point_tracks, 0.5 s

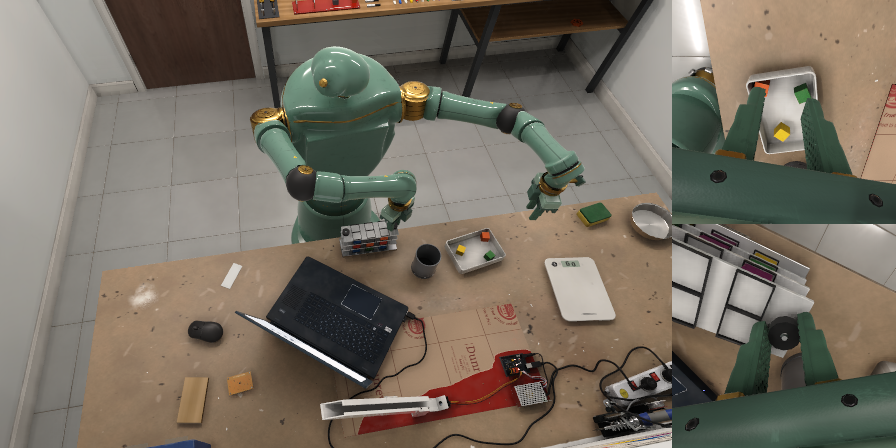R 189 1 1361, -1 53 85, 69 -61 39, 23. L 601 -39 1269, 0 53 85, -5 85 -53, 31. Base. Camera 2036, 0 -53 -85
0: (397.6, 202.3, 1.259)
1: (388.5, 227.4, 1.352)
2: (396.9, 219.3, 1.369)
10: (548.8, 186.6, 1.167)
11: (533.2, 217.2, 1.256)
12: (529.8, 203.4, 1.283)
base: (0.000, 0.000, 0.000)

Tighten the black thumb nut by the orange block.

0: (397.8, 202.5, 1.258)
1: (390.0, 224.1, 1.358)
2: (395.7, 222.7, 1.361)
10: (548.7, 186.7, 1.167)
11: (533.1, 217.2, 1.256)
12: (529.8, 203.4, 1.282)
